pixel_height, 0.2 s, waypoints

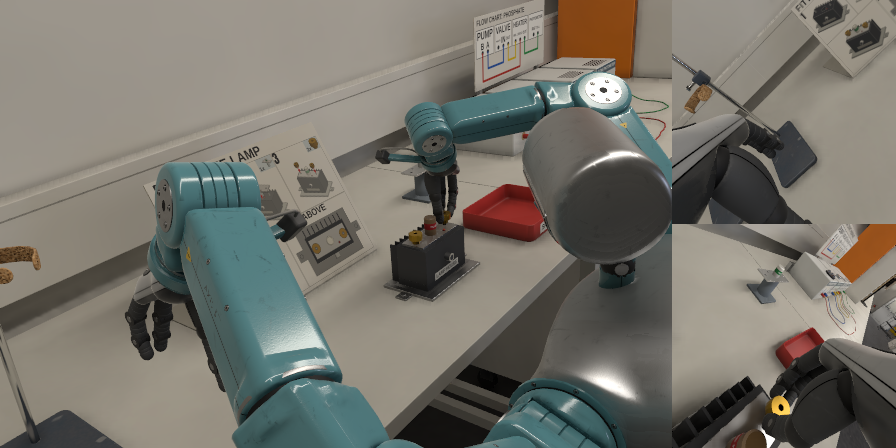R 153 491 1176, 0 100 0, 43 0 90, 16, tips 15 31 124, 23 61 124, 6 63 124. L -189 372 568, 0 100 0, 75 0 -66, 96, tips 15 12 123, 21 -106 124, 4 -106 125. Base. Camera 603, -4 39 92, 99 10 0

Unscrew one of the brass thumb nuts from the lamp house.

R443212112499445500484t503528488i498489496m499487494 L189359232500500500500 B500500500
